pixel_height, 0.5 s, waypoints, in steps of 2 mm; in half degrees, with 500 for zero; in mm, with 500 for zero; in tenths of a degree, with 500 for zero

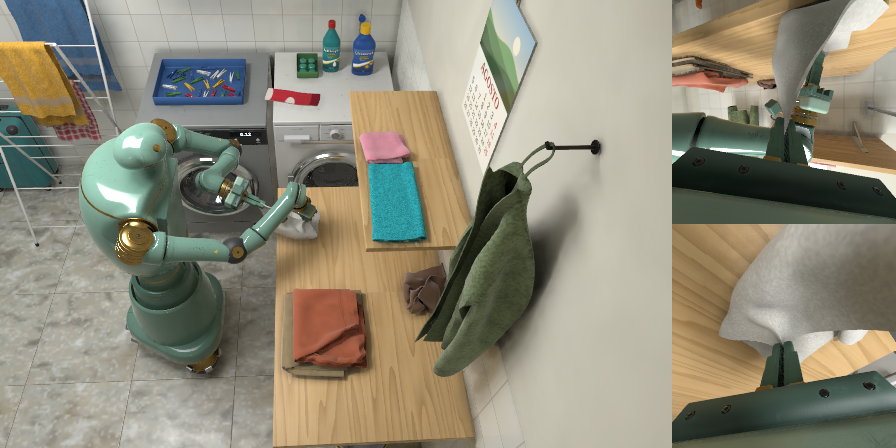R -67 1559 1209, 15 96 23, -84 0 54, 4. L -225 1433 1171, 92 28 -28, 35 -25 90, 3. Base. Camera 2450, 3 80 60, 100 -3 0

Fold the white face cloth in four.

R309211473506515496497 L261200518492498496498 B500500500
